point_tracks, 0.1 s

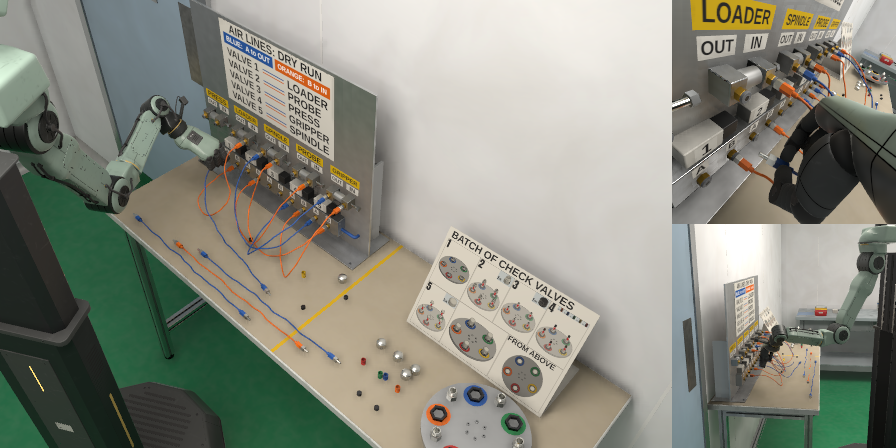R -382 -194 2113, 17 53 83, 87 32 -38, 0, tips 23 42 129, 25 67 131, 8 53 76, -13 52 68. Base. Camera 1464, 0 -71 -70
0: (203.0, 138.5, 2.013)
1: (213.2, 161.6, 2.117)
2: (218.2, 163.3, 2.109)
3: (0.023, 0.042, 0.129)
4: (0.025, 0.067, 0.131)
5: (0.008, 0.053, 0.076)
6: (-0.013, 0.052, 0.068)
base: (0.000, 0.000, 0.000)

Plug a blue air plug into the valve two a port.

0: (211.9, 148.9, 2.029)
1: (222.6, 172.1, 2.130)
2: (227.1, 174.3, 2.121)
3: (0.025, 0.061, 0.118)
4: (0.029, 0.048, 0.119)
